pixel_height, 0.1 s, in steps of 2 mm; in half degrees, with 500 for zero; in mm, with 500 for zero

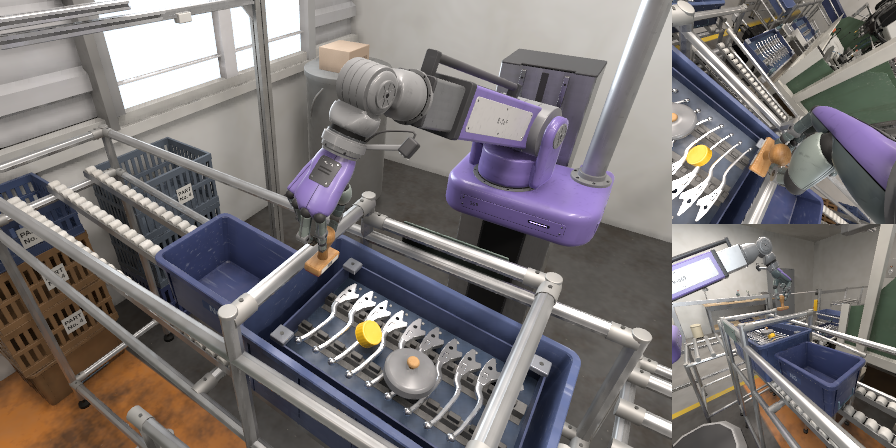R -17 410 559, -4 97 25, -57 18 -80, 23, tips 15 26 122, 24 65 123, 6 64 122, -8 28 64, -17 31 57. Camera 1603, 0 57 82, 100 0 0

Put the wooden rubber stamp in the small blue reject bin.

R312223601500500500485t501511497i499493498m500496499r500500499l500500501
